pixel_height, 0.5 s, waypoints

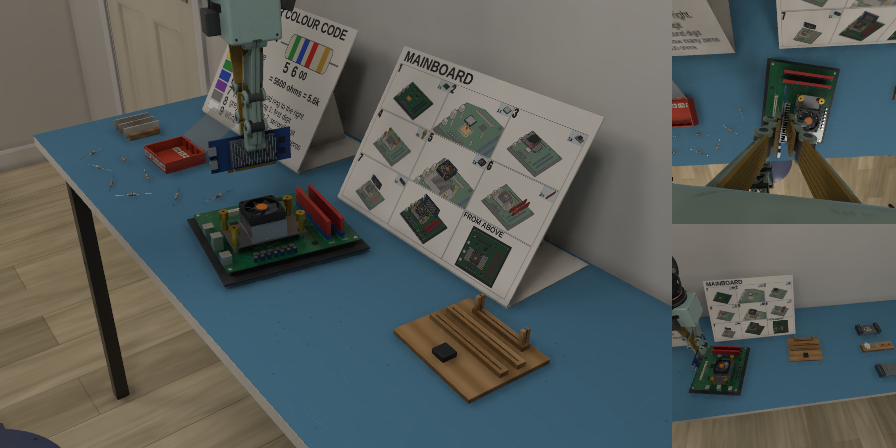R -138 455 1052, 1 100 -1, 43 -1 -90, 11. Camera 632, 0 51 86, 100 0 0

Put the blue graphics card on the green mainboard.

R244160122501499501489
